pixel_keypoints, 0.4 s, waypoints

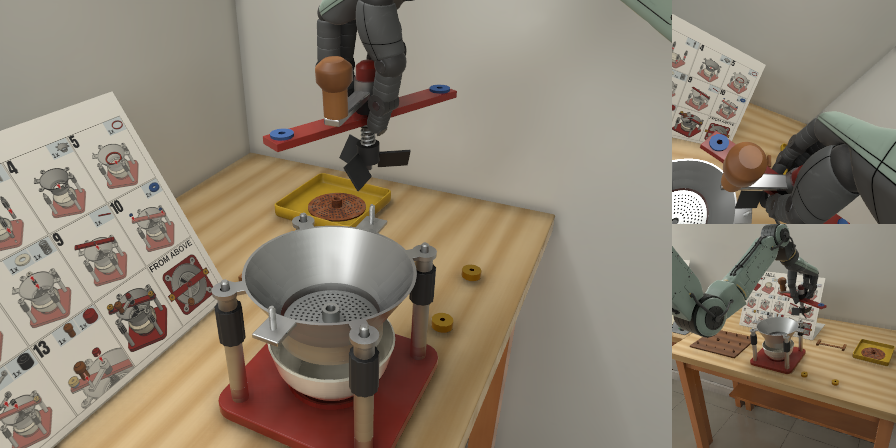R 26 -115 590, 2 86 51, -58 -40 71, 20, tips 19 33 149, 30 72 150, 8 72 150, -14 52 67. Base. Camera 482, -2 -87 -50

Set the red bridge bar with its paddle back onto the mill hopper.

R488185379504397405481388379t502522494i499489496m500490496r500500500 B500500500
